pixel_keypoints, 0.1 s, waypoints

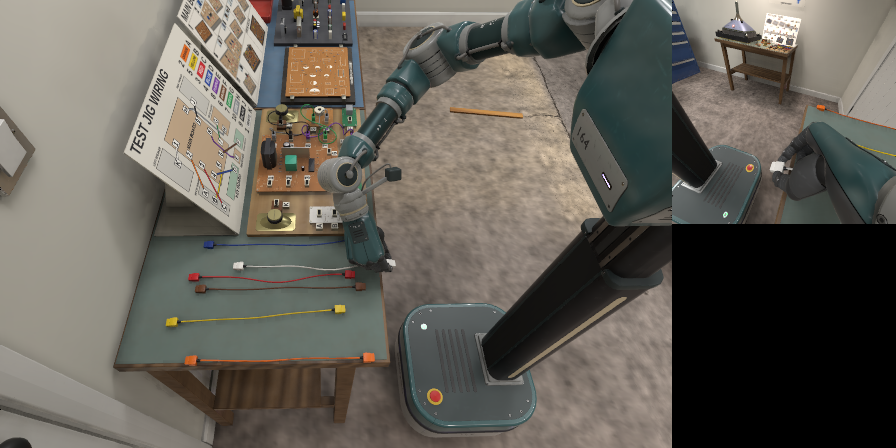R 111 83 862, 46 49 74, 2 83 -56, 4, tips 15 33 124, 16 58 126, 6 45 63, -10 43 56, -22 42 51. Base. Camera 1550, 1 -57 -82

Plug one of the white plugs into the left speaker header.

R524506471547542472548552476t502518493i504481493m500500500r501499501l501499500 B500500500
